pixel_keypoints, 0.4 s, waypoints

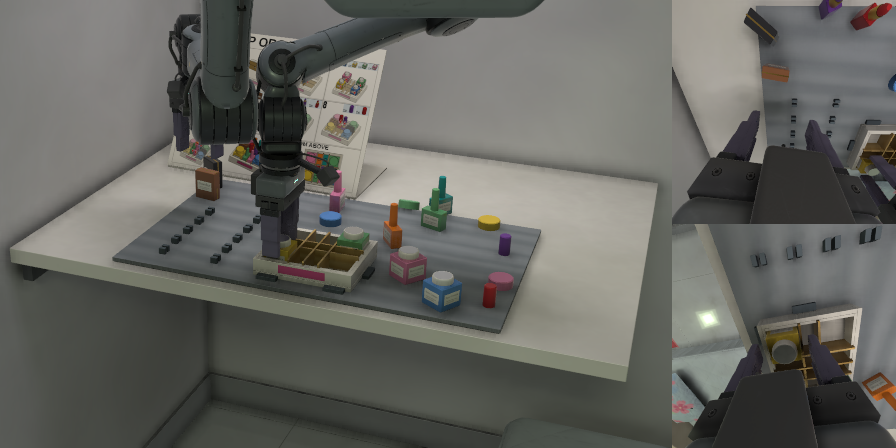R -92 26 1688, -3 92 40, 32 -37 87, 66. L -249 -140 1884, -3 92 40, 87 22 -44, 66. Base. Camera 767, 3 -92 -40

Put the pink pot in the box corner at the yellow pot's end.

R445400495435518495454489495 L362289500 B500500500
